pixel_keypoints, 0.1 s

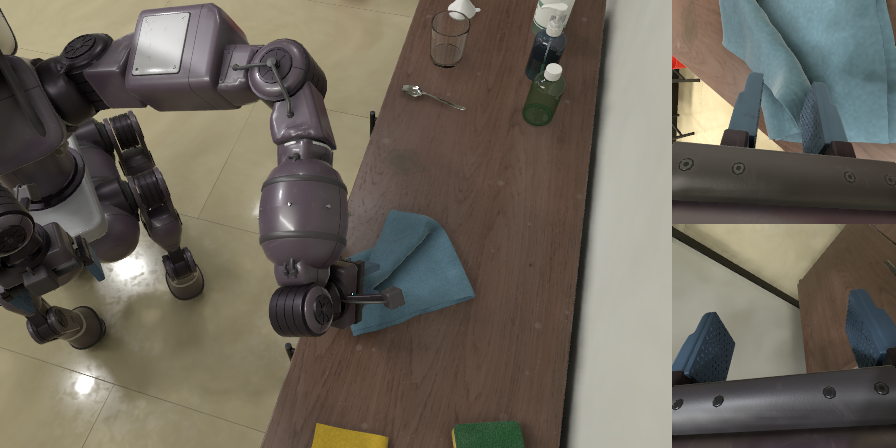R -401 86 832, 5 52 85, 88 -42 20, 94. L 47 89 915, 55 -16 82, -4 98 22, 34. Camera 1691, -5 -52 -85

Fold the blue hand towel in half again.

R183526500 L495576503537581500535532509
